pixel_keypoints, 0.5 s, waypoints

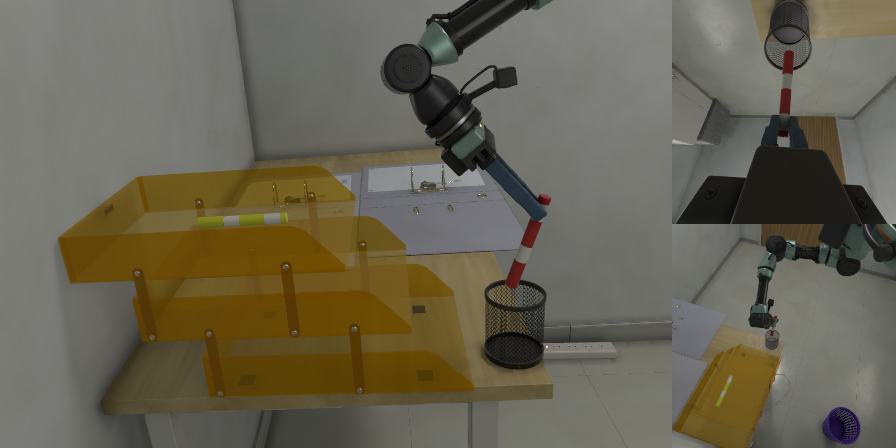R 257 -21 769, 71 70 13, 21 -38 90, 14. Camera 506, -9 -93 -37

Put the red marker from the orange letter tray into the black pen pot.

R634465539695564547693554530
